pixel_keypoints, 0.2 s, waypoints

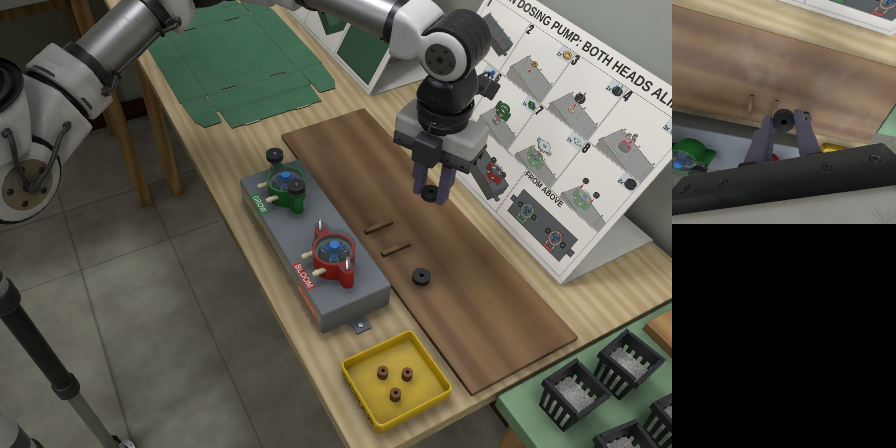R 134 -48 830, 0 68 73, 81 42 -40, 26. Base. Camera 706, 0 -68 -73

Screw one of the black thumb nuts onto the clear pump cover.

R580358457558459456584468468 B500500500
